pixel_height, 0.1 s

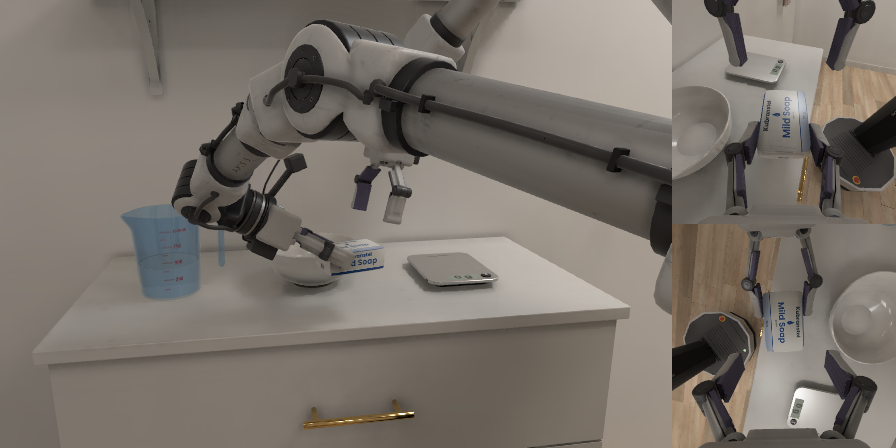R 56 180 799, -23 97 -11, -40 0 91, 96. L -4 230 773, 79 50 35, 41 0 -91, 60. Camera 334, 0 23 97, 100 1 0

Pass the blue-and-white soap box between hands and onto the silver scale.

R373216154 L334252104500500500490
